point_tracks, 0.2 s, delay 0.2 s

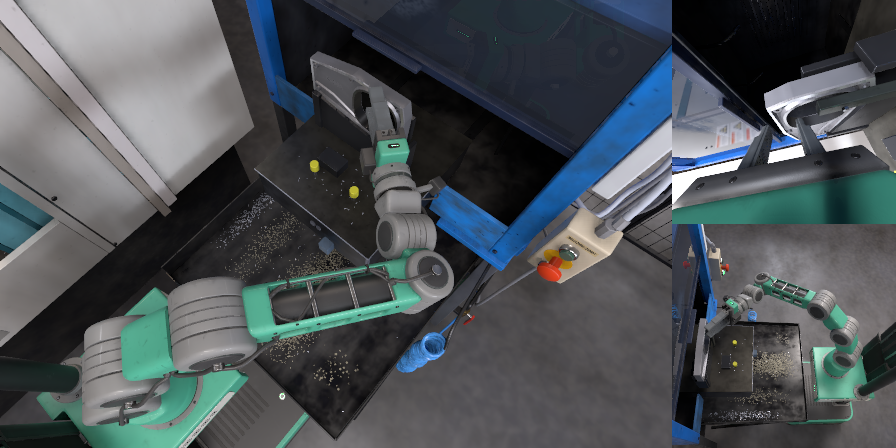R 71 -218 737, -15 -91 39, -2 39 92, 42. Camera 1059, -3 -41 -91
0: (386.8, 159.0, 0.690)
1: (375.7, 91.3, 0.708)
2: (372.0, 114.0, 0.765)

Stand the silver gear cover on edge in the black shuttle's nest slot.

0: (384.1, 160.3, 0.689)
1: (374.4, 92.3, 0.707)
2: (370.9, 115.0, 0.764)
